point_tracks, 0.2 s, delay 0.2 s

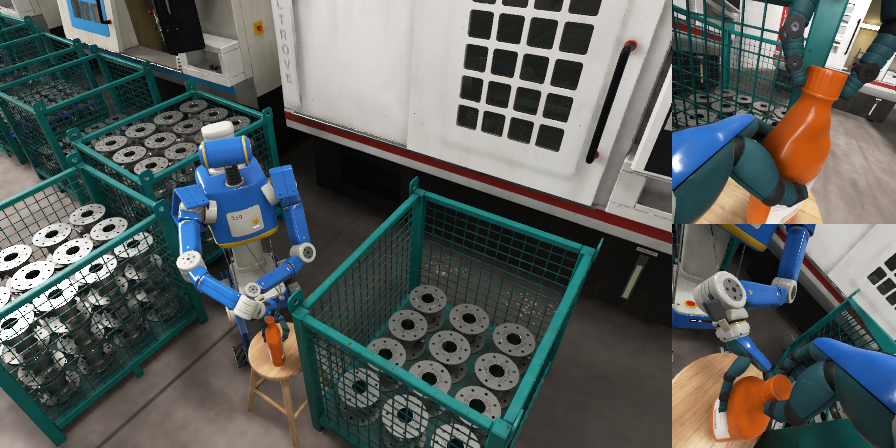R -261 384 1854, 7 77 63, 56 -55 62, 30, tips 15 21 124, 24 67 125, 5 66 125. L -256 476 1935, 2 96 -28, -100 4 5, 56, tips 15 -12 124, 21 -83 125, 4 -82 125. Base. Camera 2148, -6 -77 -63
0: (264.4, 299.5, 1.779)
1: (265.2, 324.1, 1.839)
2: (273.4, 315.5, 1.870)
3: (0.015, 0.021, 0.124)
4: (0.024, 0.067, 0.125)
5: (0.005, 0.066, 0.125)
10: (273.6, 308.5, 1.968)
11: (264.2, 338.0, 1.937)
12: (282.3, 337.5, 1.933)
13: (0.015, -0.012, 0.124)
14: (0.021, -0.083, 0.125)
15: (0.004, -0.082, 0.125)
base: (0.000, 0.000, 0.000)

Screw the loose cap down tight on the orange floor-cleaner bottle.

0: (264.5, 299.6, 1.779)
1: (266.4, 322.9, 1.844)
2: (272.2, 316.7, 1.866)
3: (0.018, 0.052, 0.114)
4: (0.021, 0.048, 0.119)
5: (0.005, 0.052, 0.119)
10: (273.6, 308.5, 1.968)
11: (266.0, 337.9, 1.937)
12: (280.5, 337.6, 1.934)
13: (0.017, -0.044, 0.117)
14: (0.021, -0.061, 0.122)
15: (0.004, -0.069, 0.122)
